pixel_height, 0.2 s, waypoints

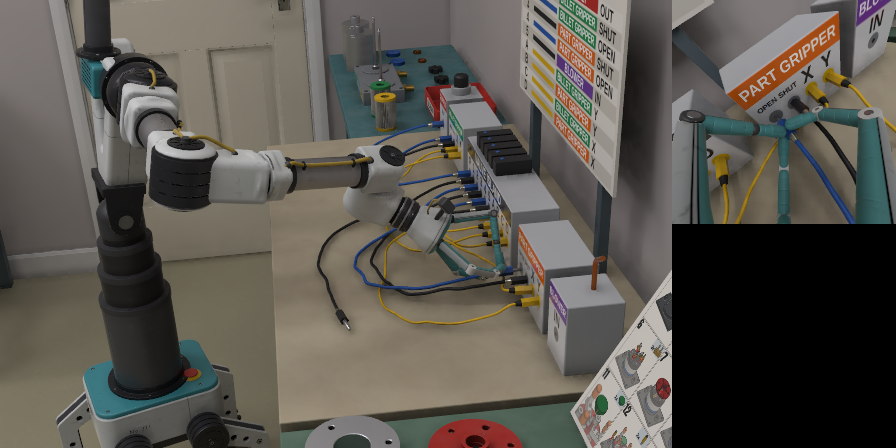R 259 835 1431, 85 49 -20, -53 72 -45, 7, tips 0 -4 165, 13 1 167, -11 6 168. Base. Camera 877, -3 45 89, 100 6 0

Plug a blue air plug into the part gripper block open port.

R513274042498499501506t500490503i500506501m498501499 B500500500
